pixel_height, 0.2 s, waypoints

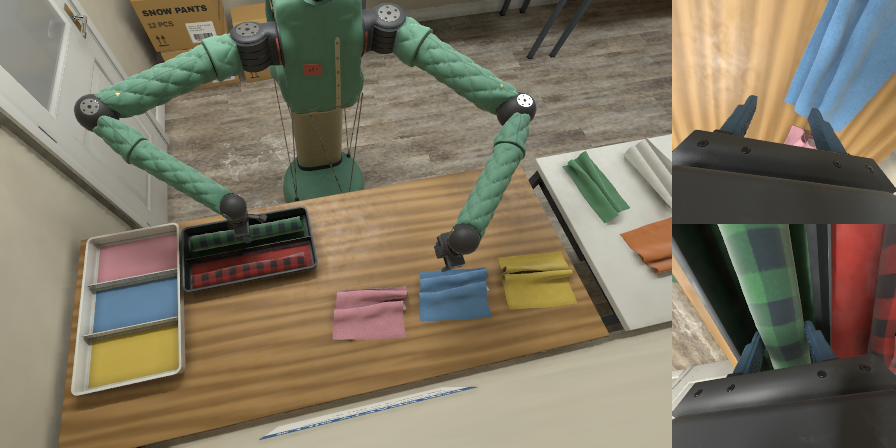R -335 1230 544, 0 100 -1, 21 -1 -98, 53. L 371 1133 409, -2 100 9, 21 9 -97, 72. Base. Camera 1272, 1 90 43, 100 -1 0

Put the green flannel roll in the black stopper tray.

R247232038500500500494 B500500500
